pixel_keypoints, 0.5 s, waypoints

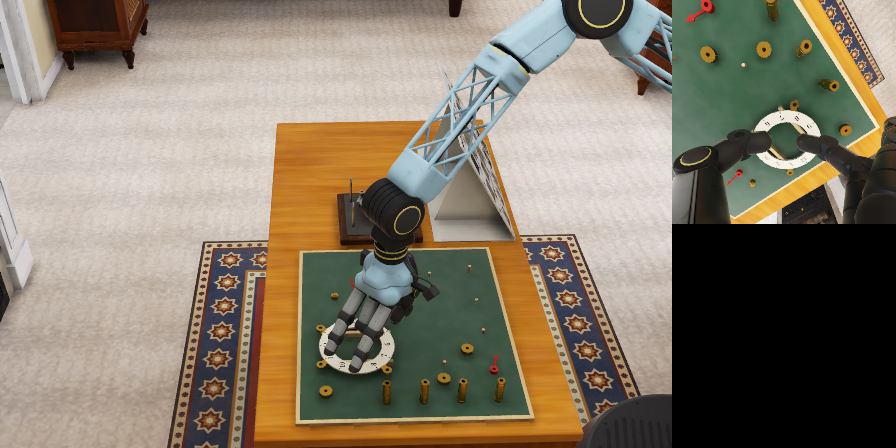R 96 195 1543, 0 80 60, -68 44 -59, 29, tips 0 -27 158, 30 125 157, 0 25 160, -30 124 157. Camera 1205, -1 -79 -61

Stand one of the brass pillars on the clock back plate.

R553647456558707459542730458t500500500i500499500m500500500r500500500
